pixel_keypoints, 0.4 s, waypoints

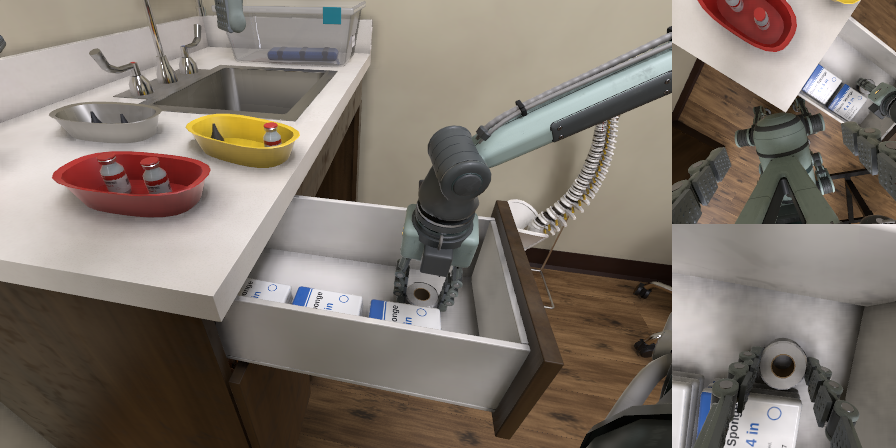R 131 107 516, 5 68 73, 97 15 -21, 48. L -125 -110 205, 0 80 60, 84 -33 44, 116. Camera 1104, 0 -80 -60

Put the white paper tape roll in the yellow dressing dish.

R599519486567591487606603490 L182044501
